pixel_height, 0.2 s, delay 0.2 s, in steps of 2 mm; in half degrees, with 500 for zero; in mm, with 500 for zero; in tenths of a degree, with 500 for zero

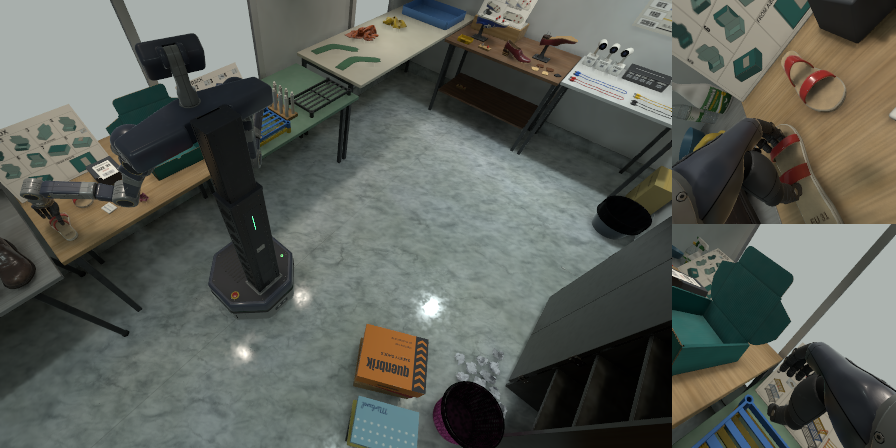R -541 1026 1460, -48 87 14, -84 -50 24, 50, tips 15 14 124, 21 80 125, 4 79 125, -13 80 121, -27 82 109. L -1158 1153 830, 4 96 -27, 73 -21 -65, 66, tips 15 -10 124, 21 -91 125, 4 -90 126, -13 -87 122, -28 -88 109. Base. Camera 1976, 4 80 59, 100 -5 0

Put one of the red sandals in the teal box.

Rt500500500i499500500m500500500r500500500l499500500 L055211433501506503485t500486499i500509501m500505499r500501500l500500499 B500500500
